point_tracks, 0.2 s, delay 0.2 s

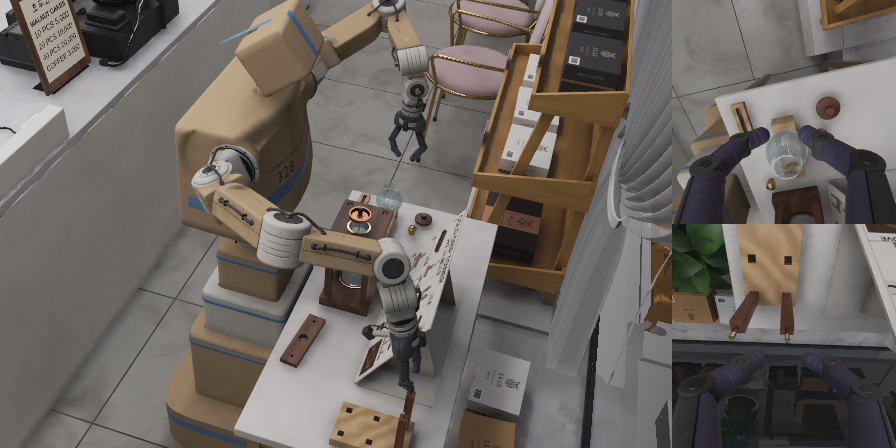R 160 317 1578, 19 78 59, 31 -62 72, 34, tips 0 -26 146, 0 25 146. L 202 -201 2202, -5 75 66, 88 34 -32, 26, tips 0 22 146, 0 -21 146. Base. Camera 1483, 5 -75 -66
0: (404.3, 335.6, 1.507)
1: (409.0, 385.8, 1.558)
2: (415.0, 366.0, 1.597)
3: (0.000, -0.026, 0.146)
4: (0.000, 0.025, 0.146)
10: (409.4, 118.9, 2.123)
11: (412.0, 156.2, 2.195)
12: (397.4, 151.2, 2.210)
13: (0.000, 0.022, 0.146)
14: (0.000, -0.021, 0.146)
base: (0.000, 0.000, 0.000)

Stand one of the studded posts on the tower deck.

0: (403.8, 337.7, 1.513)
1: (408.8, 387.9, 1.564)
2: (414.8, 368.0, 1.603)
3: (0.000, -0.025, 0.146)
4: (0.000, 0.025, 0.147)
10: (409.4, 118.8, 2.124)
11: (412.0, 156.2, 2.195)
12: (397.3, 151.2, 2.210)
